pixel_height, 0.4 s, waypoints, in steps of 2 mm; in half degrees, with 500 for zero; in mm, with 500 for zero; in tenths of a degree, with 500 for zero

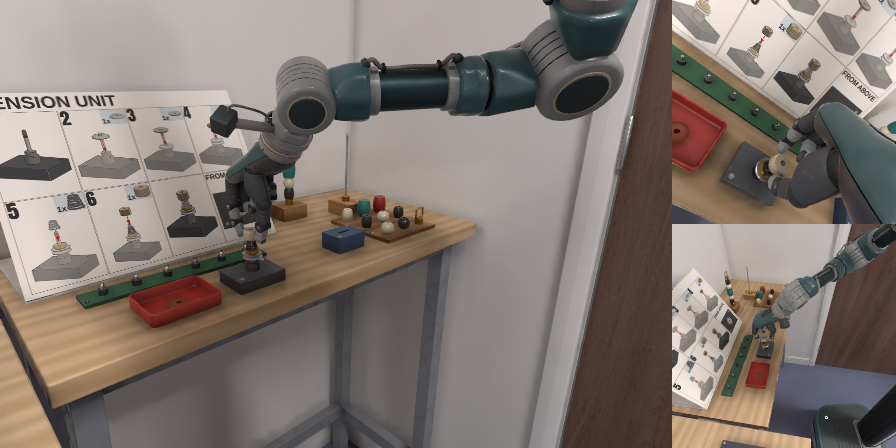R -121 222 633, 0 100 0, -69 0 72, 14, tips 12 26 125, 19 66 125, 7 44 70, -10 42 63, -22 40 57. Base. Camera 1154, 1 31 95, 100 -2 0

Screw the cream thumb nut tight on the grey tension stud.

R250229466499500501486t494516499i506485498m500500499r500500500l500500499 B500500500
